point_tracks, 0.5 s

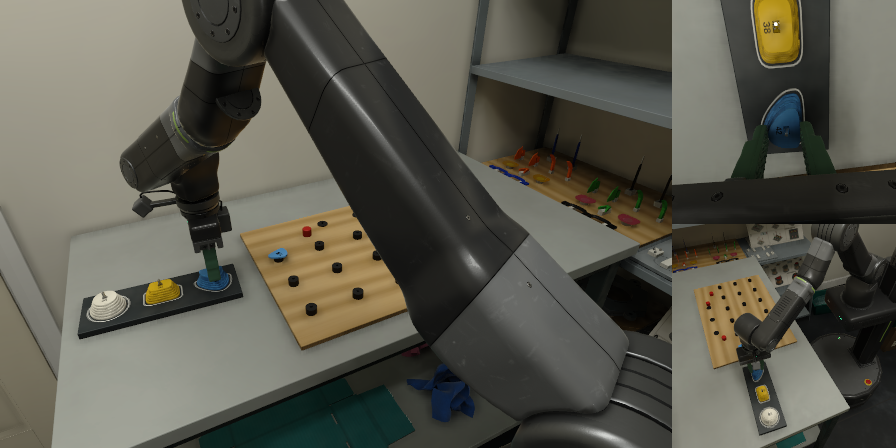R -226 80 783, 2 86 52, -37 -47 80, 31. Base. Camera 519, -2 -85 -52
0: (199.6, 209.6, 0.721)
1: (213.4, 274.8, 0.763)
2: (209.6, 259.3, 0.804)
base: (0.000, 0.000, 0.000)

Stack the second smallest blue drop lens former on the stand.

0: (200.4, 213.5, 0.725)
1: (214.6, 280.2, 0.761)
2: (209.8, 260.7, 0.813)
